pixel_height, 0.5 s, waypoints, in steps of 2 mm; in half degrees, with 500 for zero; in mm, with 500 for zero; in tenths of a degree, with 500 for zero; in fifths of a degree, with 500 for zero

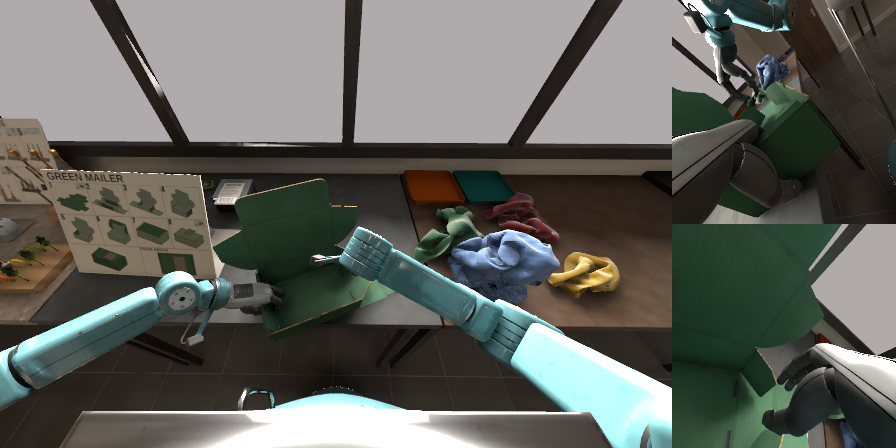R 57 498 307, 0 100 -1, 22 1 97, 40, tips 15 19 125, 21 74 125, 4 75 125. L -173 586 221, 14 99 6, -92 15 -36, 21, tips 15 -29 124, 22 -65 125, 3 -65 125. Base. Head 0 49. Camera 1453, 0 75 66, 100 0 0

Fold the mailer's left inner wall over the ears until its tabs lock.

R354254469500537499501t500500500i500500500m499499500 L269308431500500500503t497504501i500500500m501500499 B500500500 E501500
